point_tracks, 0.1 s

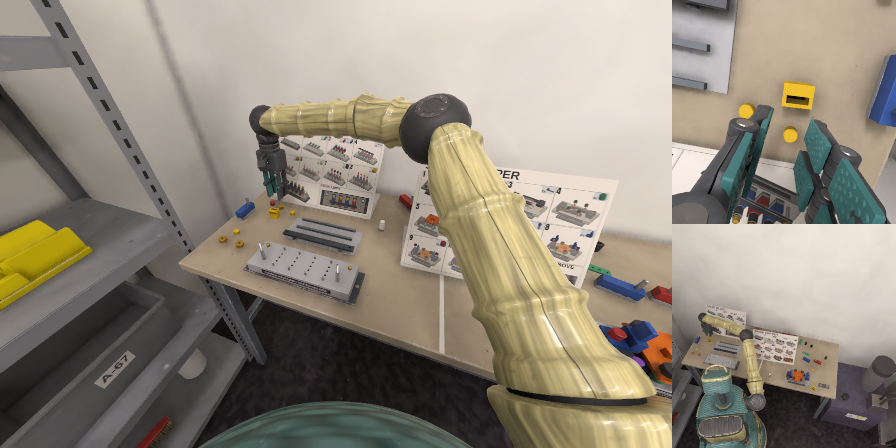R -208 -118 799, 0 79 61, -90 -26 34, 31. Base. Camera 502, 0 -78 -63
0: (270.7, 157.1, 0.725)
1: (282.5, 191.3, 0.790)
2: (270.9, 188.3, 0.808)
base: (0.000, 0.000, 0.000)

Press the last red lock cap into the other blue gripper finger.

0: (262.5, 154.9, 0.746)
1: (274.9, 188.0, 0.814)
2: (263.1, 185.4, 0.828)
